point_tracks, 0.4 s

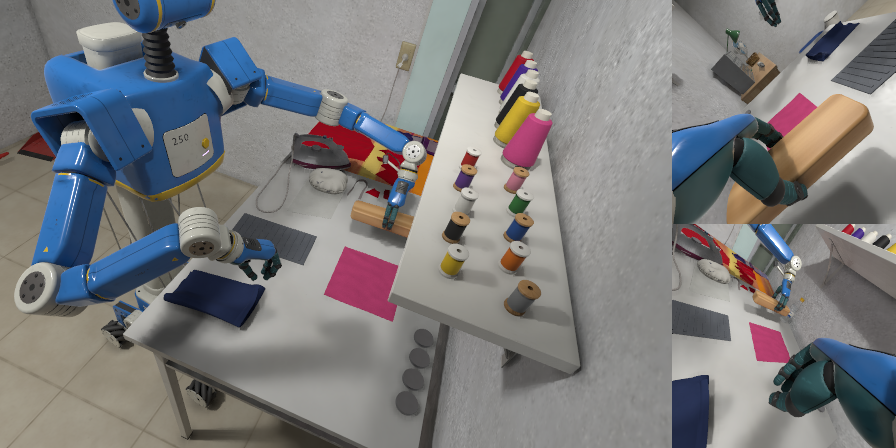R -176 114 863, -9 70 71, 89 -27 37, 10, tips 15 34 124, 21 59 126, 4 59 126. L 175 -22 1247, -16 72 68, 28 -63 73, 61, tips 15 -13 125, 21 -88 125, 4 -89 125. Base. Camera 917, 16 -72 -68
0: (255.0, 237.5, 0.778)
1: (252.0, 274.7, 0.857)
2: (264.7, 270.6, 0.868)
3: (0.015, 0.034, 0.124)
4: (0.021, 0.059, 0.126)
5: (0.004, 0.059, 0.126)
10: (397.7, 188.1, 1.165)
11: (389.9, 209.0, 1.276)
12: (385.7, 223.9, 1.217)
13: (0.015, -0.013, 0.125)
14: (0.021, -0.088, 0.125)
15: (0.004, -0.089, 0.125)
base: (0.000, 0.000, 0.000)

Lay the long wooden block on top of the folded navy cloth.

0: (253.9, 239.0, 0.777)
1: (251.3, 275.9, 0.857)
2: (264.0, 271.6, 0.869)
4: (0.021, 0.060, 0.126)
5: (0.004, 0.060, 0.126)
10: (394.8, 187.7, 1.159)
11: (386.8, 210.2, 1.265)
12: (383.2, 222.3, 1.217)
13: (0.018, -0.054, 0.112)
14: (0.020, -0.059, 0.121)
15: (0.004, -0.073, 0.122)
